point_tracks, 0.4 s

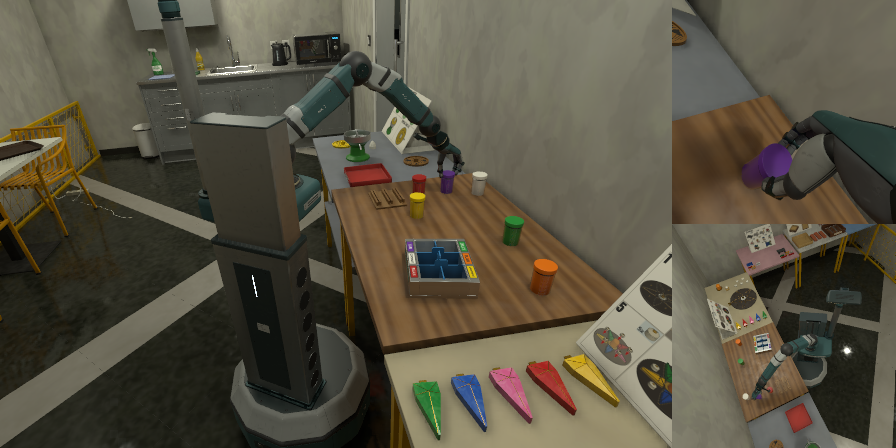R 438 -200 1514, 6 87 50, 91 -25 32, 46, tips 15 15 124, 21 77 125, 4 75 125. Base. Camera 691, -6 -86 -50
0: (450.1, 141.7, 1.455)
1: (440.3, 173.3, 1.504)
2: (454.2, 169.9, 1.525)
3: (0.015, 0.015, 0.124)
4: (0.021, 0.077, 0.125)
5: (0.004, 0.075, 0.125)
base: (0.000, 0.000, 0.000)

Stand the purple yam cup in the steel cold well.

0: (450.7, 134.7, 1.441)
1: (442.4, 166.4, 1.492)
2: (453.2, 163.8, 1.509)
3: (0.016, 0.031, 0.122)
4: (0.021, 0.065, 0.123)
5: (0.004, 0.068, 0.124)
base: (0.000, 0.000, 0.001)
